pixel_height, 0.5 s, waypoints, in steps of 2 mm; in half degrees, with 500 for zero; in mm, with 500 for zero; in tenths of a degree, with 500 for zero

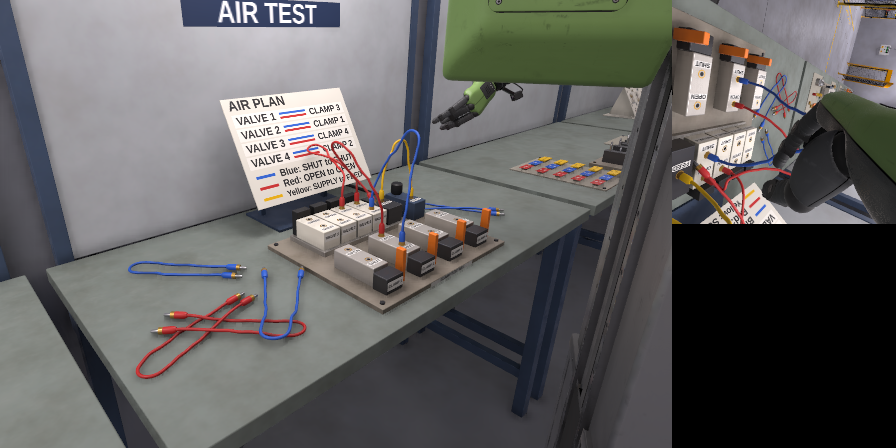R 269 210 1138, -76 56 32, -26 20 -95, 1, tips 19 32 125, 21 62 125, 6 33 91, -14 99 123. Base. Camera 1361, 0 39 92, 100 0 0

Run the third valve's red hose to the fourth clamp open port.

R439120576495502498499t500500500i500500500m500500500r497532486 B500500500
